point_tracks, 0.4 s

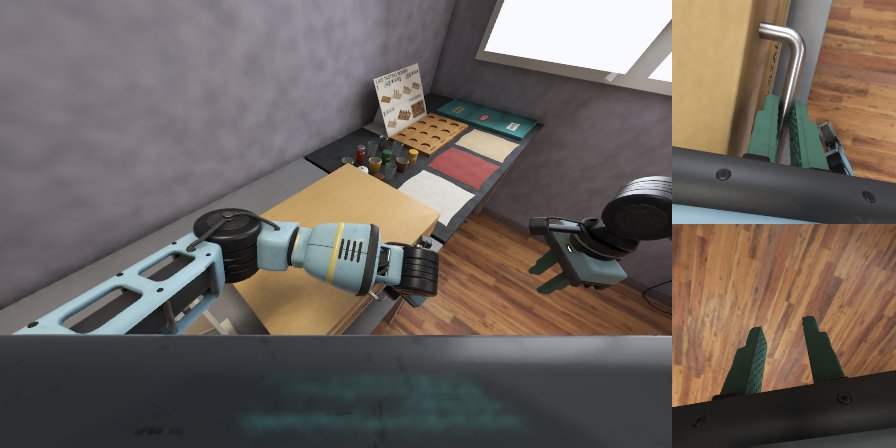R 427 115 465, 0 66 75, 17 -74 65, 33. L 149 154 569, 7 35 93, 69 65 -30, 12. Base. Head 0 49. Camera 1438, 0 -66 -75
0: (590.4, 244.5, 0.374)
1: (546.3, 290.2, 0.448)
2: (535.3, 267.1, 0.482)
10: (403.7, 277.5, 0.457)
11: (398.5, 288.1, 0.564)
12: (388.9, 278.9, 0.574)
base: (0.000, 0.000, 0.000)
head: (0.002, 0.851)

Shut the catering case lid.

0: (590.4, 244.5, 0.374)
1: (546.3, 290.3, 0.447)
2: (535.3, 267.1, 0.482)
10: (403.0, 278.4, 0.460)
11: (396.2, 287.7, 0.568)
12: (390.1, 281.9, 0.574)
